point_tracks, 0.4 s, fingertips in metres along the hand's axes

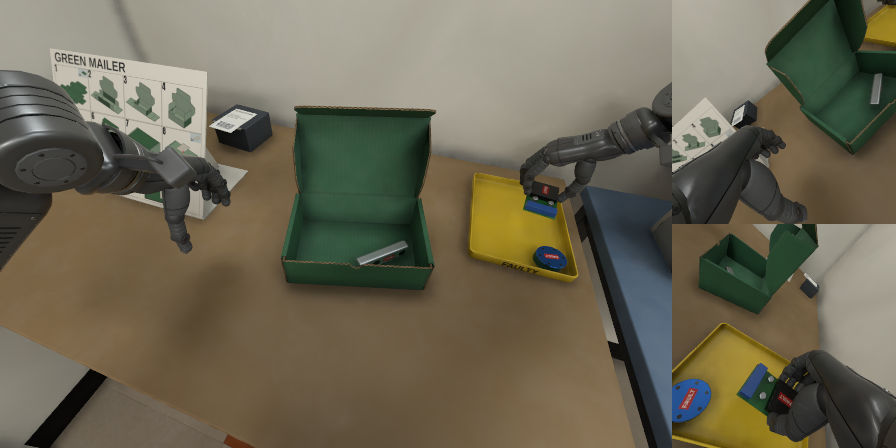R 422 -66 602, 2 67 75, -88 -34 33, 43, tips 16 17 124, 21 75 125, 4 75 125, -12 74 121, -28 87 109. L -196 -6 443, 0 69 73, -26 70 -67, 83, tips 15 2 124, 21 -96 125, 4 -96 125, -12 -97 121, -28 -97 106. Base. Head 0 37. Camera 1261, 0 -69 -73
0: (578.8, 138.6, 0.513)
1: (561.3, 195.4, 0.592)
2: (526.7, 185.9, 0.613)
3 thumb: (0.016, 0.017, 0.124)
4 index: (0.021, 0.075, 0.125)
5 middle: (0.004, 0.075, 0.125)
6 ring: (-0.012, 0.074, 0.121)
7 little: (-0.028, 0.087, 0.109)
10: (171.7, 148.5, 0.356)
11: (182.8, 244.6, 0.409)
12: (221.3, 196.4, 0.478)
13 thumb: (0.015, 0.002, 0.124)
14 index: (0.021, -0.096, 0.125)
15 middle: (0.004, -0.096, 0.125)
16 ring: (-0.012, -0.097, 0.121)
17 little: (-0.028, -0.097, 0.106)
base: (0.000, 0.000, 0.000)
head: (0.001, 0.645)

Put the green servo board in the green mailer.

0: (578.2, 134.6, 0.460)
1: (554.1, 196.8, 0.541)
2: (525.1, 188.7, 0.556)
3 thumb: (0.017, 0.041, 0.119)
4 index: (0.020, 0.062, 0.122)
5 middle: (0.004, 0.068, 0.123)
6 ring: (-0.012, 0.071, 0.121)
7 little: (-0.028, 0.085, 0.109)
10: (171.3, 148.6, 0.356)
11: (182.5, 244.7, 0.409)
12: (221.1, 196.5, 0.477)
14 index: (0.021, -0.095, 0.125)
16 ring: (-0.013, -0.096, 0.121)
17 little: (-0.028, -0.098, 0.106)
